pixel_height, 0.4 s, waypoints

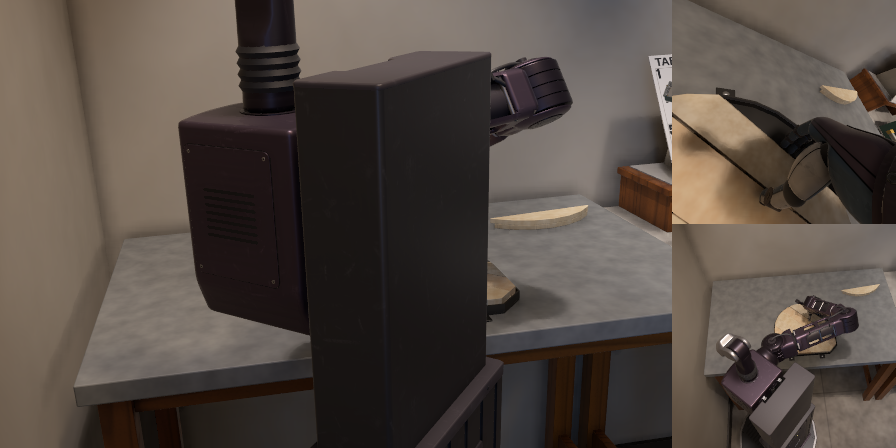R 146 493 1287, -14 98 -14, 57 20 80, 57, tips 12 5 104, 17 74 105, 3 74 105, -11 75 102, -23 76 91. Base. Camera 527, -2 32 95, 100 5 0

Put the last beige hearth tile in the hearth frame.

R427220093508500492507t500497500i500503500m500503500r500503500l500503499 B500500500
